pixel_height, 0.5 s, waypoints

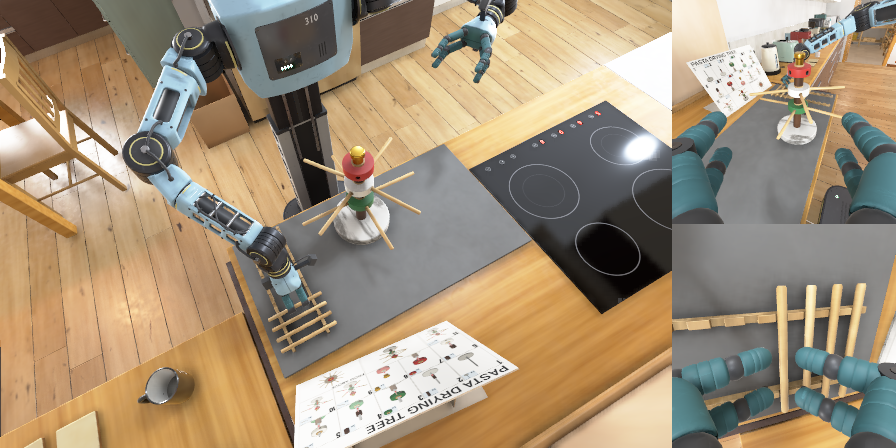R -188 879 258, 12 96 -25, 43 -27 -86, 16, tips 19 -16 109, 19 16 109, -19 16 109, -19 -16 109. L 250 591 757, -60 27 -76, -78 4 62, 100, tips 19 58 131, 19 -58 131, -19 -58 131, -19 58 131. Base. Camera 939, -8 88 47, 100 9 0

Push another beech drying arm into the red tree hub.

R300306014499499500501t500500501i500500500m500500500r500499500 L456064347500500500501t500500500i500500500m500500500r500500500 B500500500
